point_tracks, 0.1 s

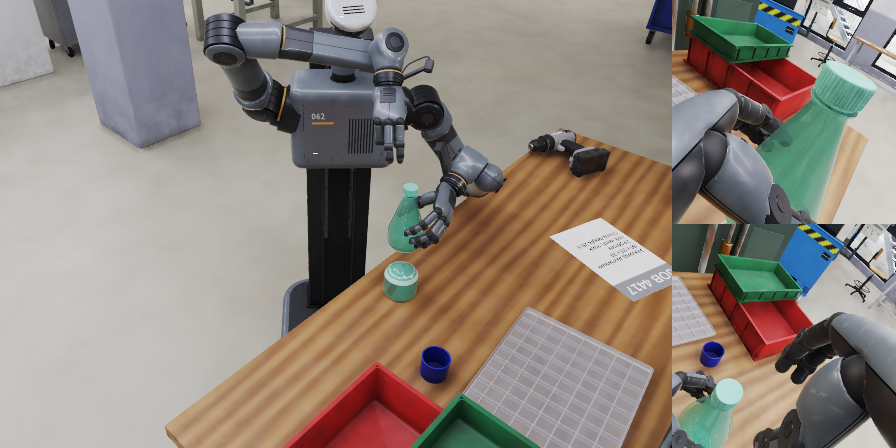R 133 -164 1227, 9 85 52, -15 53 -83, 56, tips 17 10 124, 27 83 125, 6 83 125, -13 41 66. L 168 0 1308, -85 49 19, -17 -60 78, 73, tips 17 0 124, 27 -85 125, 6 -94 125, -17 -91 121. Camera 1009, 1 -80 -61
0: (393.4, 95.8, 1.164)
1: (396.4, 141.4, 1.258)
2: (394.2, 155.9, 1.195)
3: (0.017, 0.010, 0.124)
4: (0.027, 0.083, 0.125)
5: (0.006, 0.083, 0.125)
6: (-0.013, 0.041, 0.066)
10: (451.9, 197.3, 1.285)
11: (401.2, 211.3, 1.344)
12: (412.0, 235.2, 1.272)
13: (0.017, 0.000, 0.124)
14: (0.027, -0.085, 0.125)
15: (0.006, -0.094, 0.125)
16: (-0.017, -0.091, 0.121)

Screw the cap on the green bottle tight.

0: (375.3, 87.3, 1.190)
1: (383.3, 134.4, 1.277)
2: (380.3, 146.4, 1.212)
3: (0.016, 0.010, 0.124)
5: (0.006, 0.084, 0.125)
10: (451.9, 197.3, 1.285)
11: (400.2, 209.1, 1.352)
12: (413.2, 237.7, 1.265)
13: (0.017, 0.011, 0.122)
14: (0.029, -0.103, 0.124)
15: (0.006, -0.104, 0.125)
16: (-0.018, -0.101, 0.121)
